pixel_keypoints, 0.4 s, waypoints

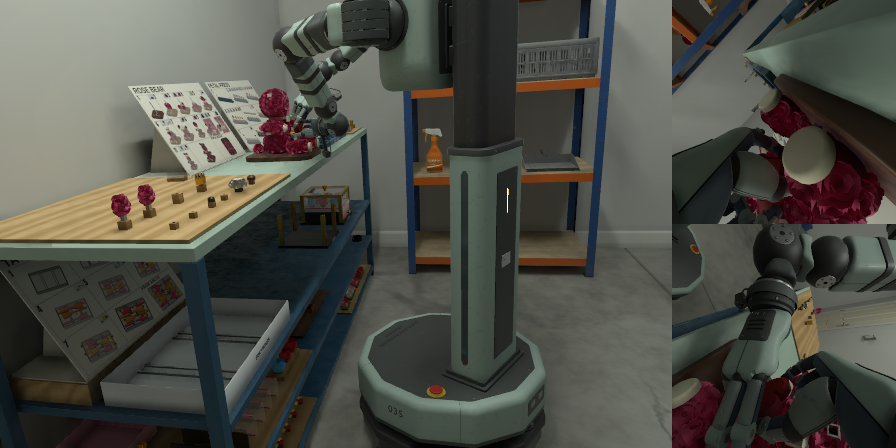R -125 -332 1647, -38 85 36, -24 28 -93, 35, tips 13 7 105, 13 70 105, 5 38 53, -9 35 48. L -138 -303 1657, -95 11 28, -23 32 -92, 51, tips 17 -27 105, 18 -56 106, 4 -127 87, -15 -120 83. Base. Camera 1026, -7 -96 -28

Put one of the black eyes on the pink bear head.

R475294498463344494459347502t501519498i502482498m500500500r500500499 L492355500455367503461362497t500498499i500502499m500500500r500501501 B500500500
